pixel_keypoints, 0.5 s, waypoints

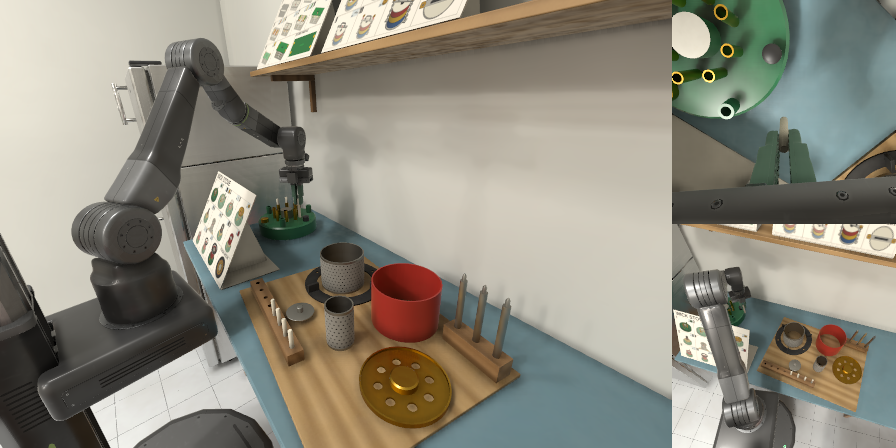R -138 -85 1128, 4 92 38, 97 6 -25, 9. Base. Camera 520, -4 -92 -39

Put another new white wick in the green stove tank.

R457401608458445603461445606 B500500500
